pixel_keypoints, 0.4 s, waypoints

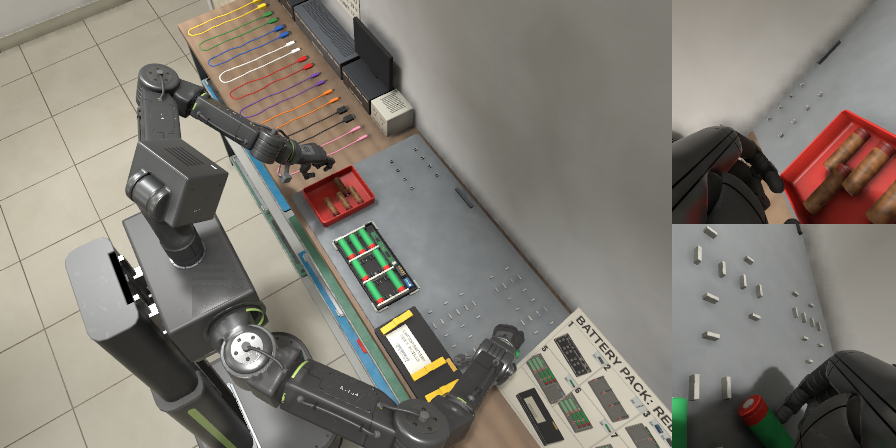R 391 291 1373, 35 56 75, 29 -83 48, 13, tips 12 21 104, 13 57 105, 5 37 62, -8 34 56, -18 33 50. L -43 -134 1576, 17 48 86, -91 42 -6, 13, tips 14 -21 90, 14 -57 92, 5 -36 62, -9 -34 55, -18 -32 50. Base. Camera 1370, -7 -52 -85

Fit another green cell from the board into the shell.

R659653500666692502668678498t500508500i500493500m500500500r501500500l500500500 L474384500478426500487421500t500500500i500500500m500500500l500500500 B500500500
